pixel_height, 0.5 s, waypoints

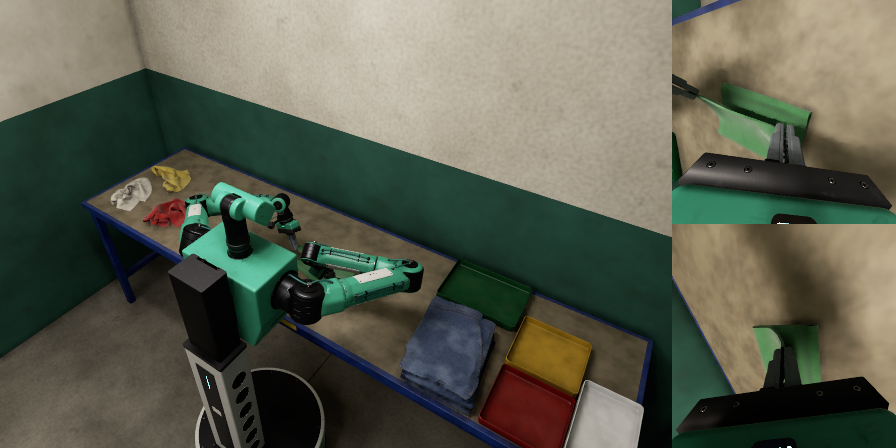R -19 1366 1362, 36 86 35, -61 50 -62, 3. L -180 1363 1525, 27 89 -35, -66 44 61, 3. Base. Camera 1470, 0 63 78, 100 0 0

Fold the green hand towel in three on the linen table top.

R329279078504500497502 L293251080501500496503 B500500500
